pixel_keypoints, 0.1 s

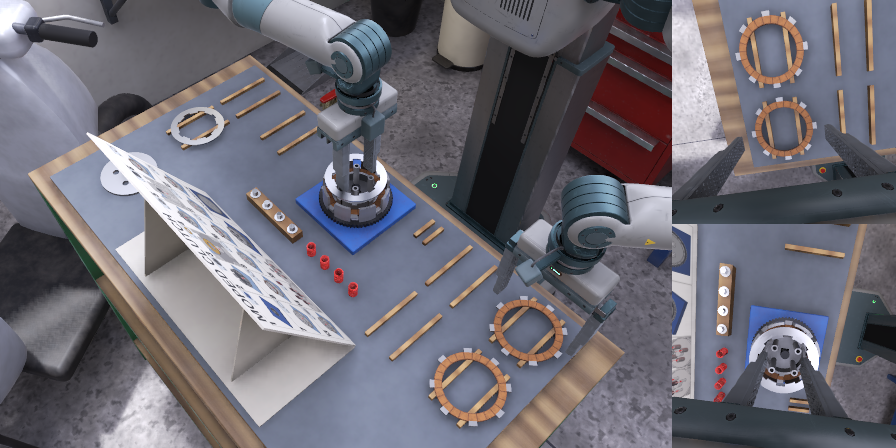R 35 -88 1060, 1 59 81, 75 -54 38, 53. L 308 139 933, 0 59 81, -66 -60 45, 128. Camera 909, -1 -59 -81

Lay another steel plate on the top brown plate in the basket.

R520356508503446506535412508 L721572500
